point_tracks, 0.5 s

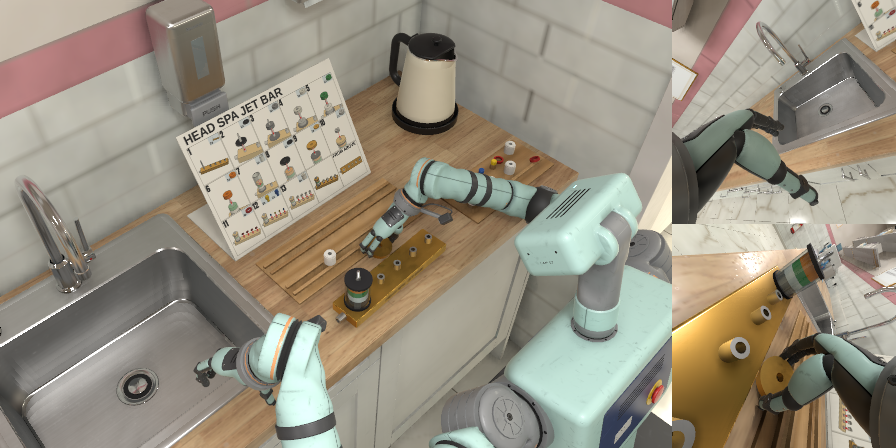R 98 49 1459, -15 54 83, -82 41 -41, 52, tips 13 6 105, 20 69 105, 5 71 105. L -139 234 940, 0 68 73, 93 27 -26, 81, tips 13 10 103, 18 -89 104, 3 -90 105. Base. Camera 1118, -1 -68 -73
0: (390.8, 215.3, 1.360)
1: (391.5, 238.2, 1.474)
2: (366.1, 251.6, 1.445)
3: (0.013, 0.006, 0.105)
4: (0.020, 0.069, 0.105)
5: (0.005, 0.071, 0.105)
10: (227.8, 340.4, 0.853)
11: (269.6, 398.7, 0.927)
12: (207.3, 374.8, 0.953)
13: (0.013, 0.010, 0.103)
14: (0.018, -0.089, 0.104)
15: (0.003, -0.090, 0.105)
base: (0.000, 0.000, 0.000)

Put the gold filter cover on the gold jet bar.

0: (384.9, 208.2, 1.301)
1: (386.0, 236.4, 1.409)
2: (364.3, 246.4, 1.388)
3: (0.013, 0.017, 0.104)
4: (0.019, 0.064, 0.105)
5: (0.005, 0.063, 0.104)
10: (227.8, 340.3, 0.853)
11: (269.6, 398.6, 0.927)
12: (207.4, 374.7, 0.953)
